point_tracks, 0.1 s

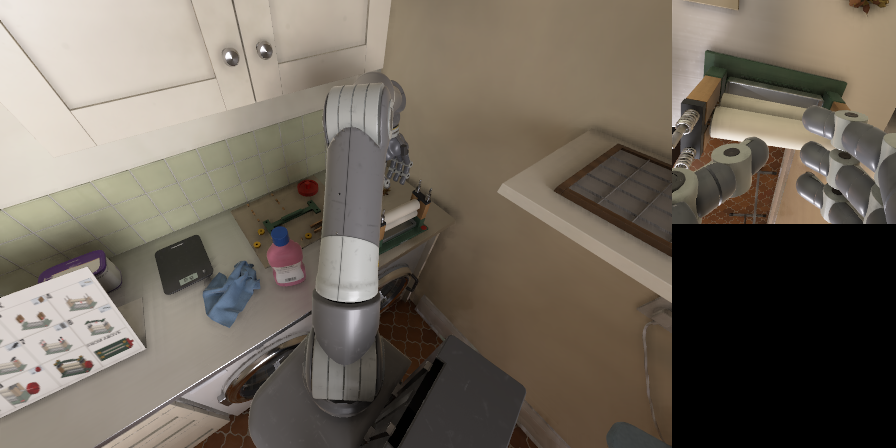R 199 -160 946, 18 69 70, 74 -57 36, 24, tips 0 -24 176, 30 23 178, 0 23 178, -30 22 178. Base. Head -49 49. Camera 861, 0 -65 -76
0: (389.1, 148.7, 0.862)
1: (386.3, 181.4, 0.938)
2: (394.4, 175.2, 0.954)
3: (0.000, -0.024, 0.176)
4: (0.030, 0.023, 0.178)
5: (0.000, 0.023, 0.178)
6: (-0.030, 0.022, 0.178)
base: (0.000, 0.000, 0.000)
head: (-0.849, 0.860)

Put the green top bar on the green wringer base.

0: (373.6, 152.7, 0.869)
1: (372.4, 184.4, 0.948)
2: (378.9, 177.2, 0.967)
4: (0.030, 0.022, 0.178)
base: (0.000, 0.000, 0.001)
head: (-0.847, 0.861)
